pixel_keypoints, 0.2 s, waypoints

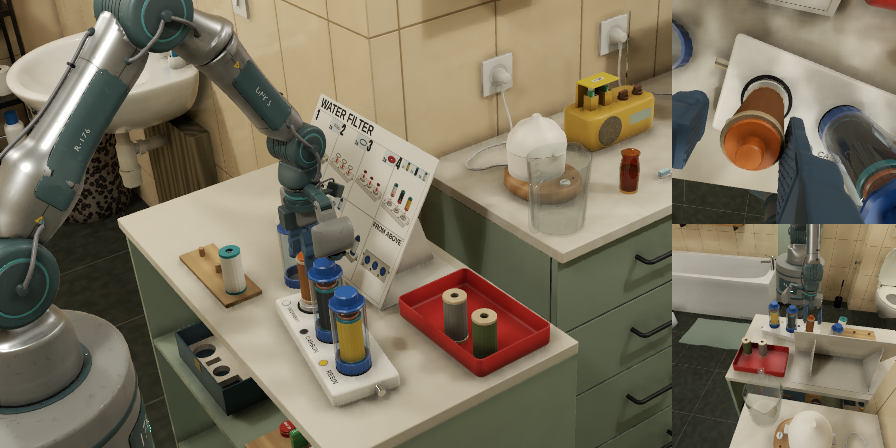R -40 79 1742, 10 86 50, 42 42 -81, 57. Base. Camera 1838, -10 -86 -50

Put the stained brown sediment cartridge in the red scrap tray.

R469478500472557491480571509 B500500500
